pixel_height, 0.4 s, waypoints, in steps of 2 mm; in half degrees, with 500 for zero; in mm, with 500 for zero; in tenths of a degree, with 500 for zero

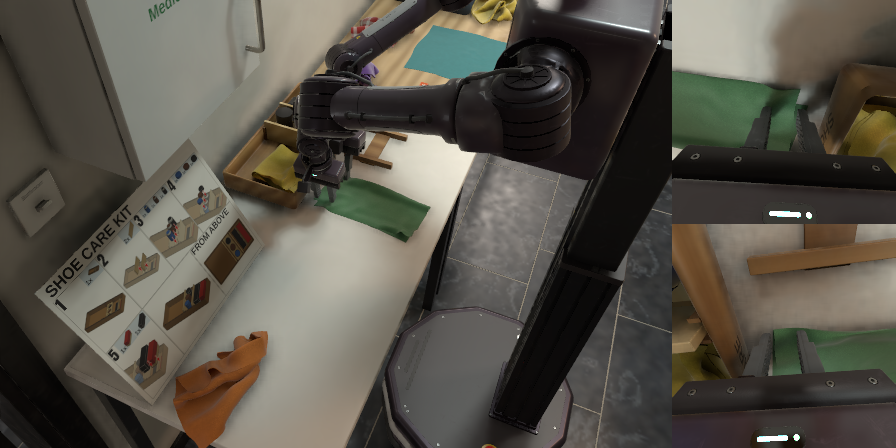R 10 1006 1084, -3 98 -19, 91 -5 -41, 30. L -25 1005 1005, 11 98 16, -91 3 41, 29. Base. Camera 1781, 0 74 67, 100 0 0

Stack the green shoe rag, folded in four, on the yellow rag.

R339173386500500500495 L324194387500500500494 B500500500
